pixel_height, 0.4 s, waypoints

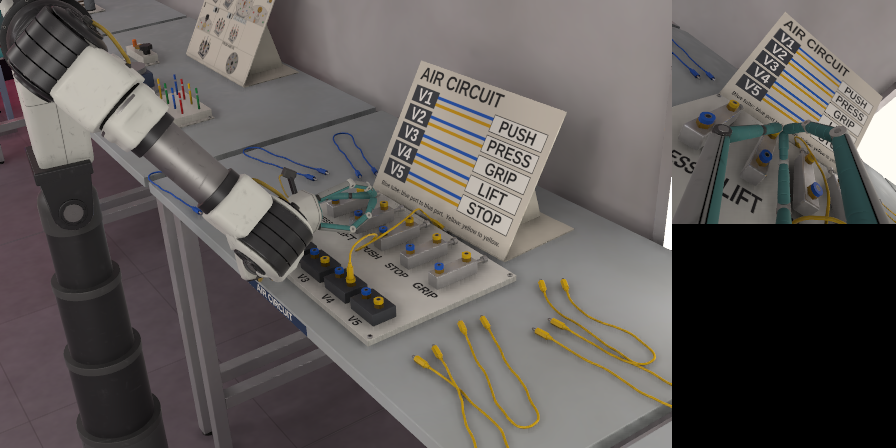R 14 828 1625, 82 14 56, 57 -10 -81, 2, tips 0 -10 196, 5 2 195, -6 3 195. Base. Camera 902, -3 48 88, 100 7 0

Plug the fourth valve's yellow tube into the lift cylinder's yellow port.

R356187104500500500521t500492503i511506504m490506504 B500500500
